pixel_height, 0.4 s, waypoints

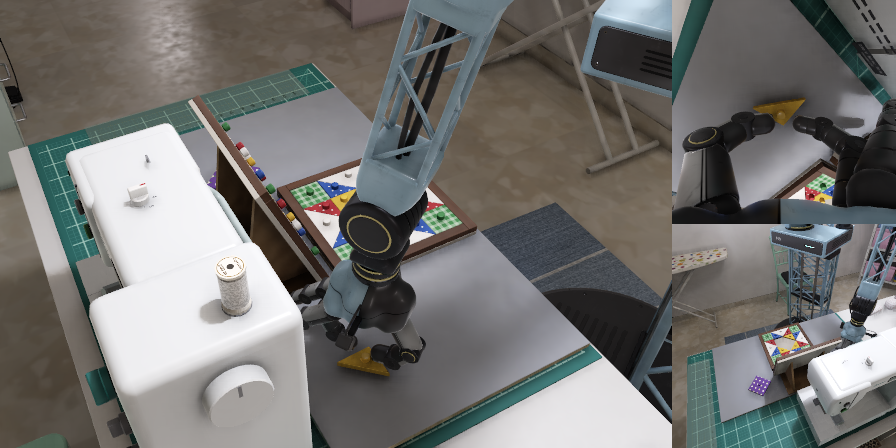R 26 815 591, -7 100 3, -89 -8 44, 21, tips 0 -24 158, 30 124 157, 0 21 160, -30 124 157. Camera 863, -1 69 72, 100 2 0

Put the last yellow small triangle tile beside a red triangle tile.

R363356036500500500488t500506500i500500500m500493500r500500500
